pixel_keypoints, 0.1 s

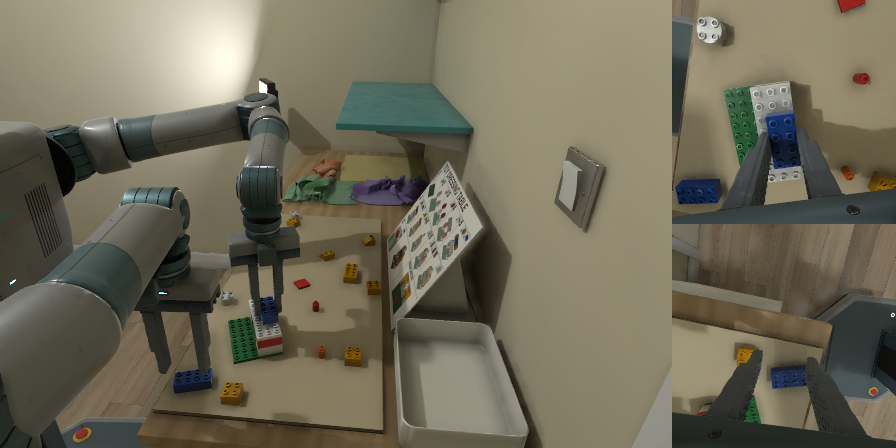R -239 220 654, -1 90 44, -100 -3 2, 52. L -139 168 843, -2 90 43, 95 -12 29, 30. Base. Camera 1384, 2 -90 -44

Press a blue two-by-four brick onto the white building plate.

R337613500 L428550505436624499427627510 B500500500
